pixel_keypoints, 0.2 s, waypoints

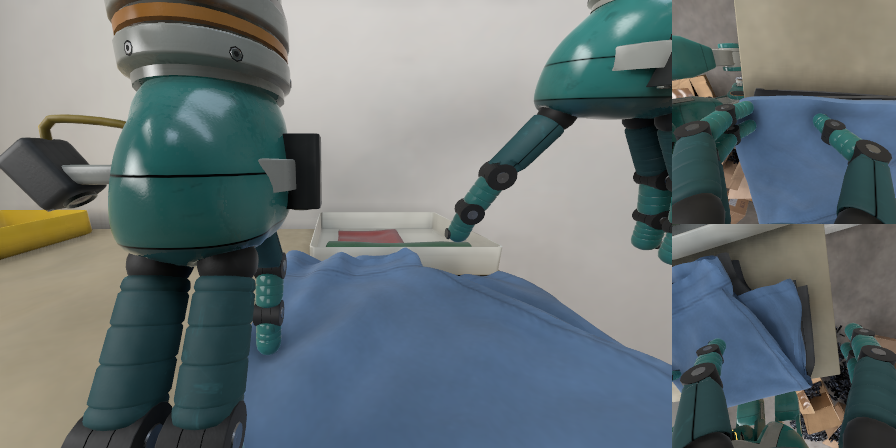R 182 7 197, 0 91 42, 98 7 -16, 126, tips 0 -75 145, 12 74 147, -12 74 146. L -49 90 133, 0 97 24, 0 -24 97, 64, tips 0 41 145, 12 -41 146, -12 -39 146. Base. Head 0 14. Camera 179, 0 -97 -25

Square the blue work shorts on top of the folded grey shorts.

R793250501t500500500i500500500m500500500 L388399500429668450385833592t500491500i500509500m500510500 B500500500
